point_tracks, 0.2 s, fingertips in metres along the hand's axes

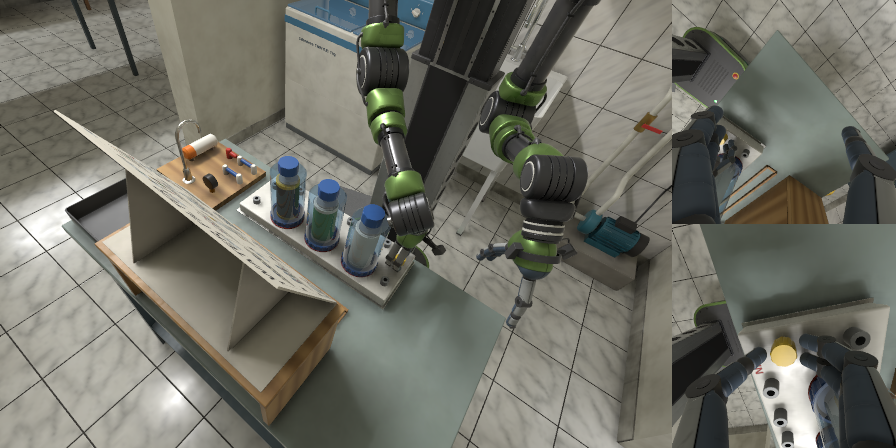R 168 88 863, -12 64 76, -65 52 -55, 35, tips 0 -28 145, 12 25 147, -12 25 147. L 325 123 665, -12 64 76, 4 77 -64, 126, tips 0 75 145, 12 -73 147, -12 -73 147. Base. Camera 750, 12 -64 -76
0: (413.6, 227.7, 0.773)
1: (405.5, 250.9, 0.878)
2: (393.8, 263.4, 0.848)
3 thumb: (0.000, -0.028, 0.145)
4 index: (0.012, 0.025, 0.147)
5 middle: (-0.012, 0.025, 0.147)
10: (532.4, 249.7, 0.574)
11: (511.9, 319.4, 0.618)
12: (486.1, 254.3, 0.712)
13 thumb: (0.000, 0.075, 0.145)
14 index: (0.012, -0.073, 0.147)
15 middle: (-0.012, -0.073, 0.147)
base: (0.000, 0.000, 0.000)

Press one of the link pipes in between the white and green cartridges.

0: (413.1, 227.8, 0.773)
1: (404.9, 251.1, 0.879)
2: (393.6, 263.3, 0.849)
3 thumb: (0.000, -0.026, 0.145)
13 thumb: (0.000, 0.074, 0.145)
